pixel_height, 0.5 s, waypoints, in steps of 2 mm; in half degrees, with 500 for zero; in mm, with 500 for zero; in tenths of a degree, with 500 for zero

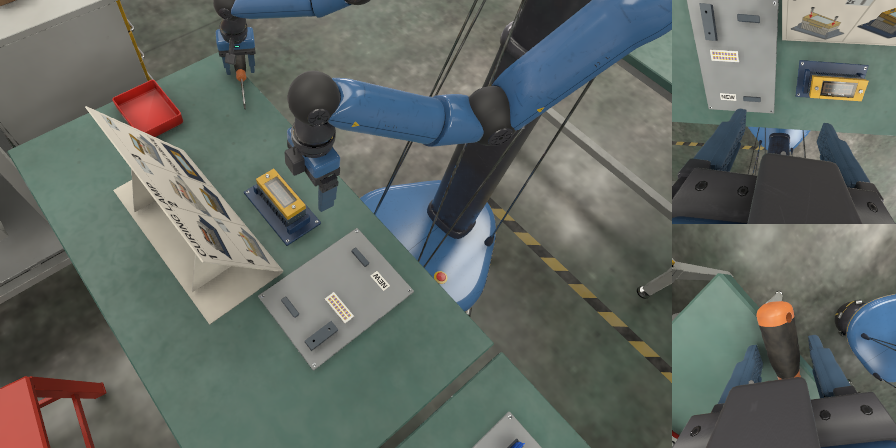R -217 989 1032, -2 99 10, 99 0 17, 56. L -4 743 488, 0 100 0, -52 0 85, 84. Base. Camera 1824, 5 88 48, 100 -5 0

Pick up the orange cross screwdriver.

R239066418500500500487 L312184540500500500500 B500500500
